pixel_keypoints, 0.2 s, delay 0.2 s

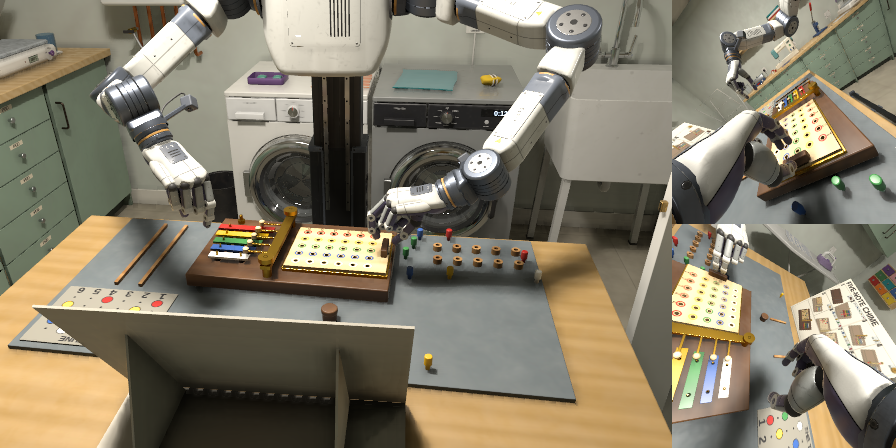R -251 -15 1012, 2 88 48, 78 29 -56, 30, tips 15 16 124, 15 77 125, 6 44 74, -10 40 66, -22 39 59. L 100 21 1103, -37 79 49, 92 37 10, 24, tips 15 -27 124, 24 -67 125, 6 -67 125, -10 -40 66, -22 -39 59. Base. Camera 1490, -2 -88 -48

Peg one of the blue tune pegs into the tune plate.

R349392500352481498367491501t500500500i500500500m500500499r500500500l500500500 L579430498566516495545508489t500500500i500500500m500500500r500500500l500500500 B500500500
